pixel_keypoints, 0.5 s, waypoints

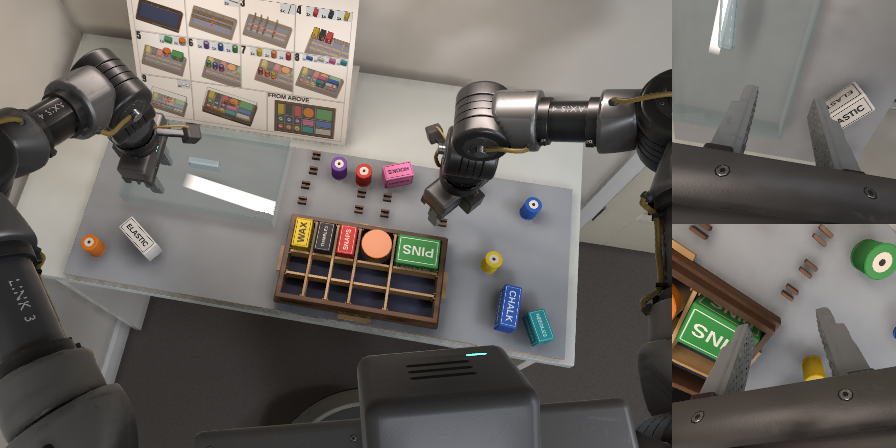R 196 -28 1090, 1 36 93, 77 -60 22, 54. L -305 -88 1086, 1 36 93, -17 92 -35, 44. Base. Camera 1113, -1 -35 -93

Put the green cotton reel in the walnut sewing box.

R639399514606452517643438507 L305375500 B500500500
